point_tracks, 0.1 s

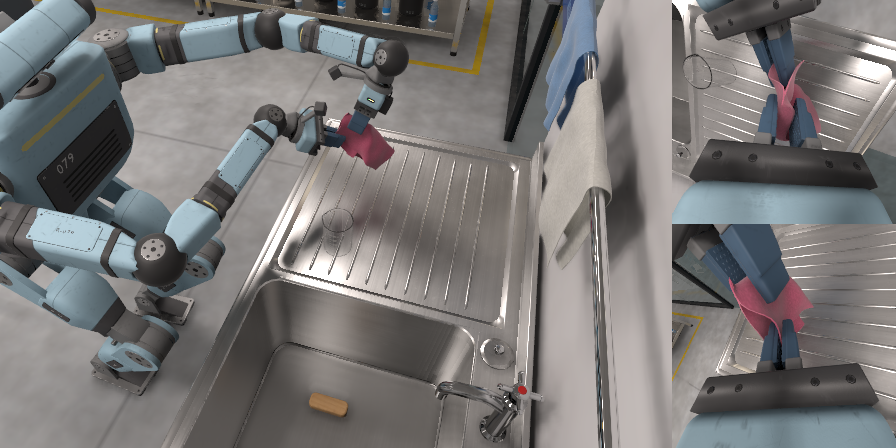R 5 -207 1189, 89 16 43, 8 87 -49, 2. L 51 -238 1166, -40 71 58, 19 -55 81, 18. Camera 1831, 0 -65 -76
0: (291.1, 126.2, 1.137)
1: (336.5, 134.5, 1.194)
2: (337.3, 141.7, 1.183)
10: (379.3, 79.0, 1.097)
11: (357.7, 120.4, 1.181)
12: (355.3, 126.5, 1.151)

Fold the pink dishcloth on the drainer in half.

0: (291.3, 126.6, 1.137)
1: (336.8, 135.4, 1.193)
2: (337.4, 141.8, 1.183)
10: (379.4, 78.7, 1.097)
11: (357.5, 120.6, 1.178)
12: (355.6, 125.4, 1.154)
